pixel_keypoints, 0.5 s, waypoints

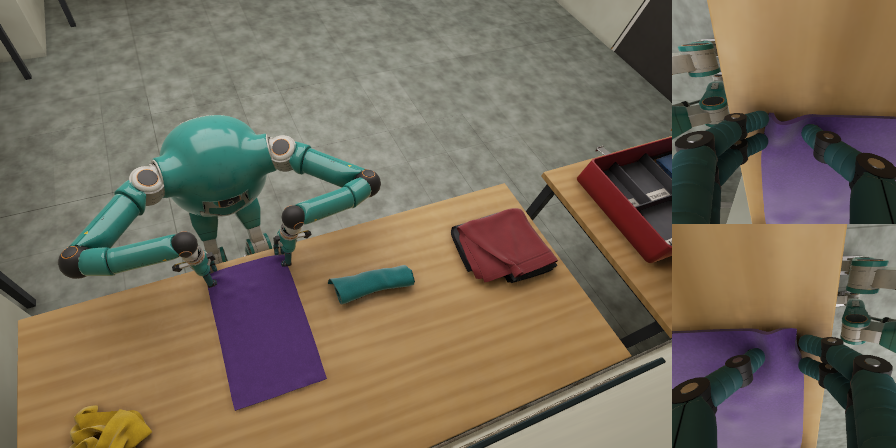R -411 170 1422, 8 48 87, -35 -81 47, 30, tips 0 -26 146, 12 21 147, -12 21 147. L -187 113 1481, -25 57 78, 34 81 -48, 29, tips 0 25 146, 12 -22 147, -12 -22 147. Base. Camera 2130, 8 -55 -83

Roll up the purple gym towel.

R363554502377581505375569499t500508500i500490500m500489500 L451520502446553505444542499t500490500i500509500m500509500 B501500500
